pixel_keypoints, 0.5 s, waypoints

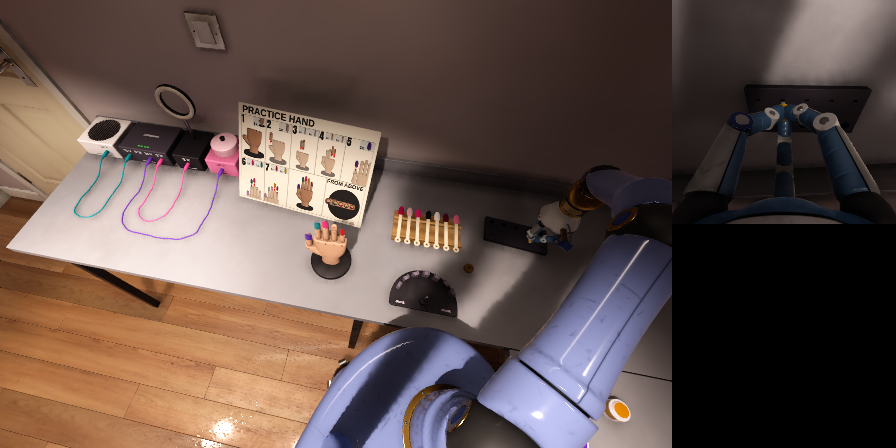R 578 38 868, 0 51 86, -69 -62 37, 0, tips 0 -6 146, 5 3 146, -8 5 146. Base. Head 33 59. Camera 825, 0 -51 -86

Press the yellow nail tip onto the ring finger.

R702469414681510424671501428t500513493i485491489m515490489 B500500500
